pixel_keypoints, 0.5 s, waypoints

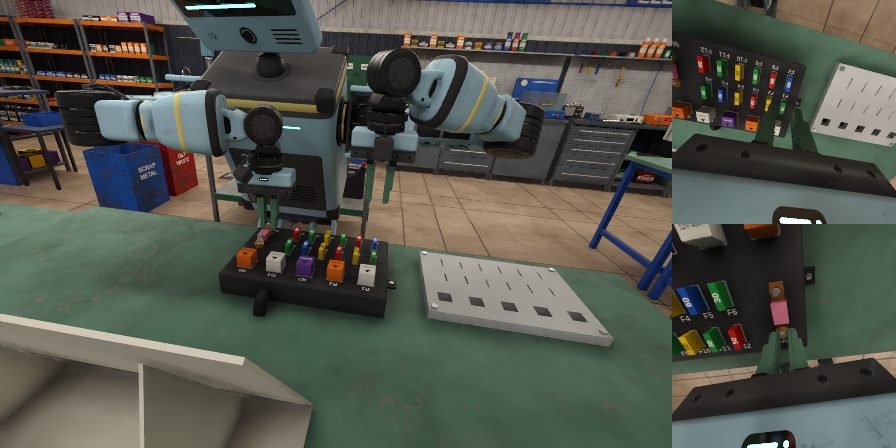R -148 -4 663, -6 90 44, -100 -9 4, 12. L 79 -55 573, -5 89 45, 98 12 -13, 21. Base. Camera 371, 6 -90 -44

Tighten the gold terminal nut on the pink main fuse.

R431418497438499488430494506 L549359499550457499532454498 B500500500
